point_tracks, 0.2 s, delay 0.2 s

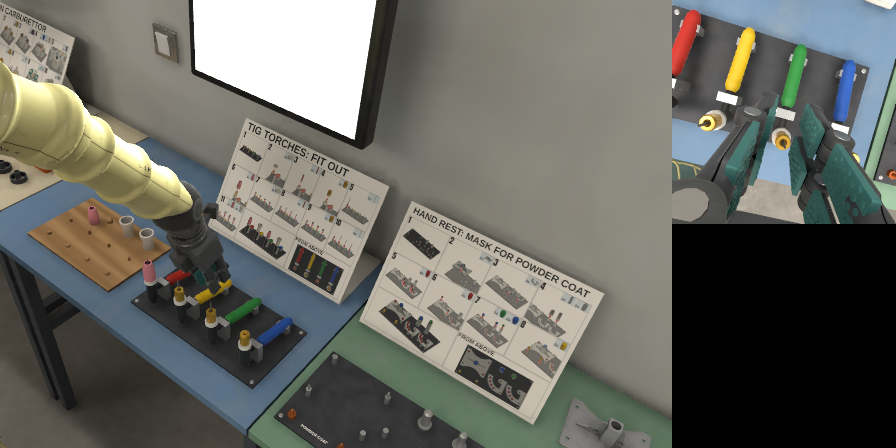R -241 101 1139, 9 57 82, 81 44 -39, 22. Base. Camera 1026, 10 -76 -64
0: (193.8, 241.8, 1.041)
1: (203.5, 269.9, 1.147)
2: (219.2, 280.1, 1.131)
base: (0.000, 0.000, 0.000)

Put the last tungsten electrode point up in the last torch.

0: (178.8, 209.2, 1.088)
1: (189.4, 239.5, 1.194)
2: (204.3, 248.8, 1.178)
